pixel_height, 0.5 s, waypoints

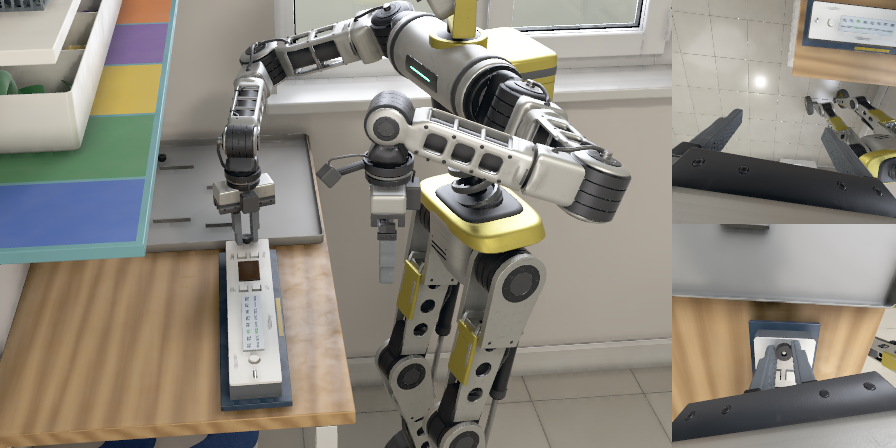R -182 1011 1680, 0 100 1, 93 0 37, 21. L 68 756 1212, 0 100 0, 4 0 100, 110. Base. Camera 1075, 0 51 86, 100 1 0

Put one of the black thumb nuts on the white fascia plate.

R245236064500500500513 L385251319500499501500 B500500500
